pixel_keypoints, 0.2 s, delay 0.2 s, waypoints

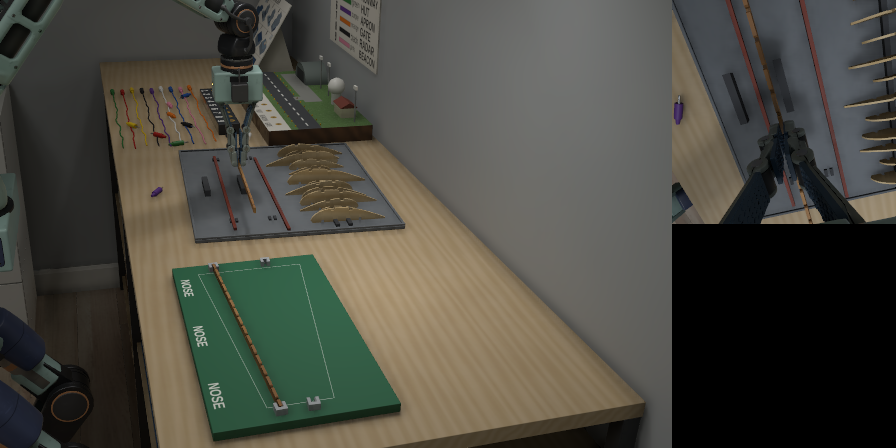R -201 -140 1705, -3 91 42, 97 -7 22, 3. Base. Camera 1537, 3 -91 -42

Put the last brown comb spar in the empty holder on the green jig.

R407318444402407446412407446 B500500500
